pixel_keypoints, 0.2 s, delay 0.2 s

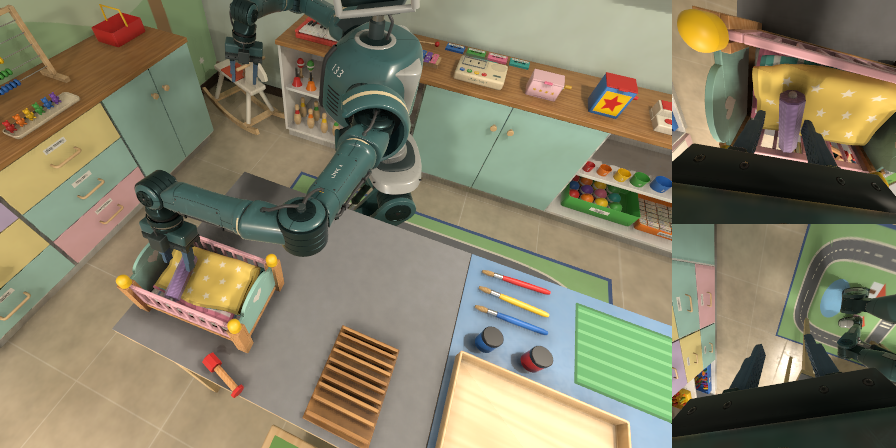R -304 -481 1136, -21 59 78, 97 4 23, 55. L -367 86 801, -11 73 67, 93 31 -18, 51. Base. Camera 846, 4 -59 -81

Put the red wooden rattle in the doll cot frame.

R408229500 L330493488355558489329542490 B500500500
